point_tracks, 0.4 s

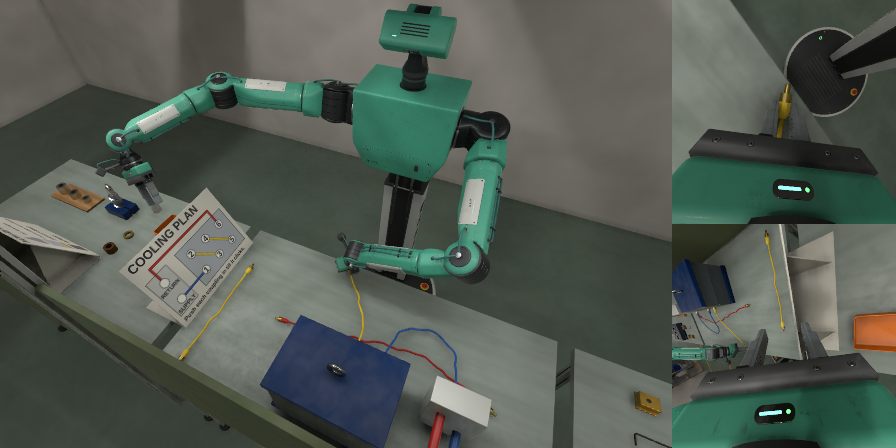R -603 -76 1136, 35 88 33, -77 7 63, 50. L 47 172 1350, -10 34 93, 95 -24 19, 16. Base. Camera 1138, -2 -67 -74
0: (133.5, 166.4, 1.097)
1: (157.9, 198.9, 1.114)
2: (148.7, 201.2, 1.158)
10: (351.3, 259.1, 1.238)
11: (351.3, 265.3, 1.353)
12: (342.7, 267.8, 1.347)
base: (0.000, 0.000, 0.000)

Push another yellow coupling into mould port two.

0: (133.4, 166.5, 1.097)
1: (157.8, 198.9, 1.114)
2: (148.7, 201.3, 1.158)
10: (359.9, 258.2, 1.162)
11: (354.4, 266.0, 1.275)
12: (349.8, 268.4, 1.268)
